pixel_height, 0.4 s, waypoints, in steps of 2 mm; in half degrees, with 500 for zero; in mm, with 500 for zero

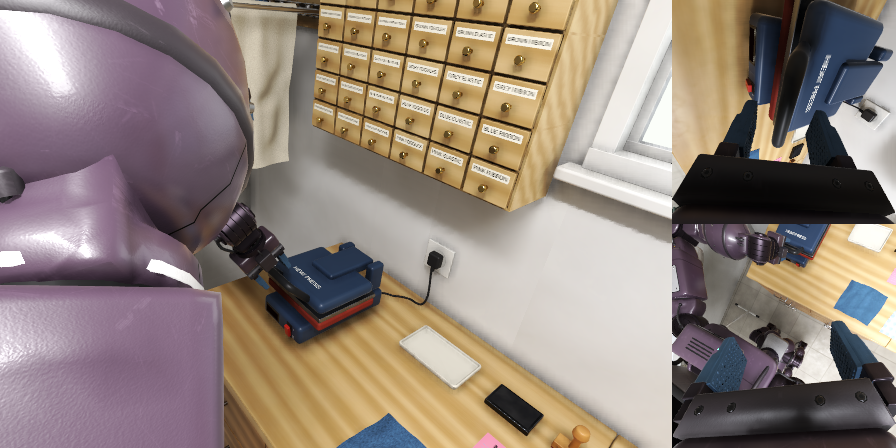R -128 114 381, 4 80 60, 97 12 -22, 94. L -91 540 754, 40 85 35, 65 -53 54, 56. Camera 1529, 4 47 88, 100 -9 0

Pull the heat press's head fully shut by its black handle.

R187125707 L257247532489500513500
